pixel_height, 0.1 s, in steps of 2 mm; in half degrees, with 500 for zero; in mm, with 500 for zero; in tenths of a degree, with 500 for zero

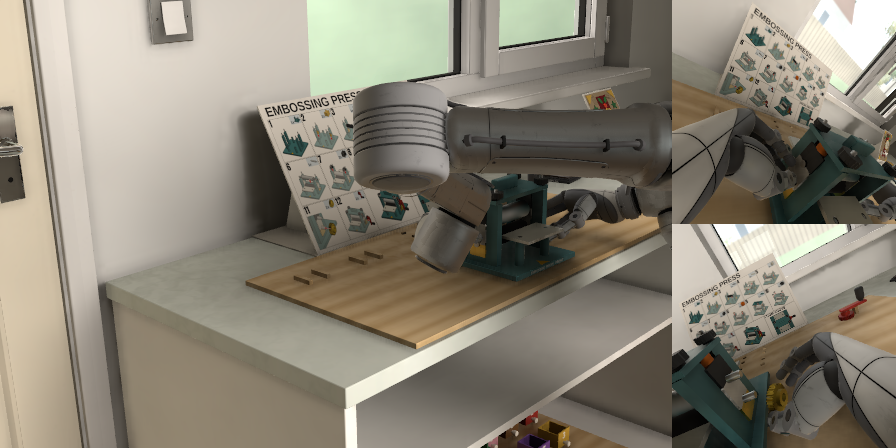R 361 487 1536, -83 48 -27, -32 -4 95, 43, tips 14 21 134, 26 80 136, 7 80 135, -11 43 71. L 208 449 1390, 68 37 63, 68 0 -73, 5, tips 17 -40 134, 26 -62 135, 7 -61 135, -11 -43 71. Base. Camera 1281, -1 29 96, 100 3 0

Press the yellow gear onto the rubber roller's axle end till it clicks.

R538230395500500500499t500500500i499500500m500499501r500500500 L471235416500501500503t500500500i502494503m500500500r500500500 B500500500
